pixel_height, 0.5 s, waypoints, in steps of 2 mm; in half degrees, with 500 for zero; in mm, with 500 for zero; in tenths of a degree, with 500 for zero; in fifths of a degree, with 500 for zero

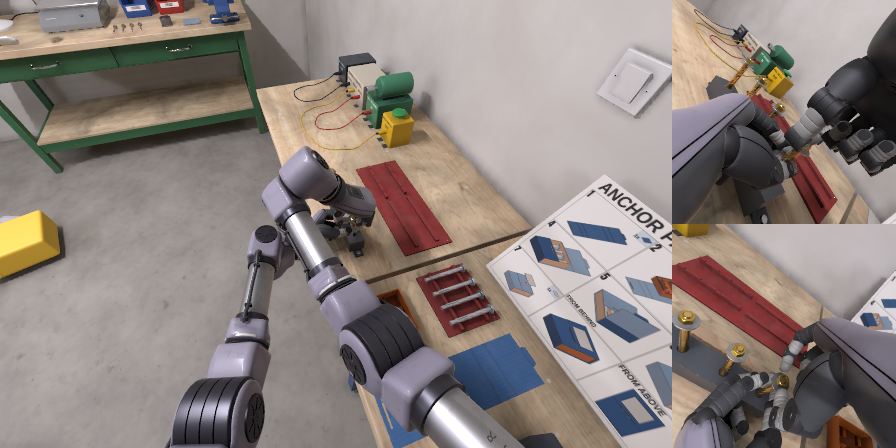R 43 559 453, 0 100 0, 95 0 30, 10, tips 15 29 109, 22 65 110, 5 44 71, -11 41 64, -27 38 57. L 44 585 456, 99 16 2, 2 0 -100, 2, tips 15 -39 124, 21 -55 125, 5 -56 125, -12 -43 56, -28 -40 51. Base. Head -16 52. Camera 1457, 0 78 62, 100 0 0

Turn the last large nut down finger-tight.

R353220449501391500499t500500500i500499500m500500502r500500502l500499503 L350226435500500500498t502484494i500508497m500511495r500500500l500500500 B500500500
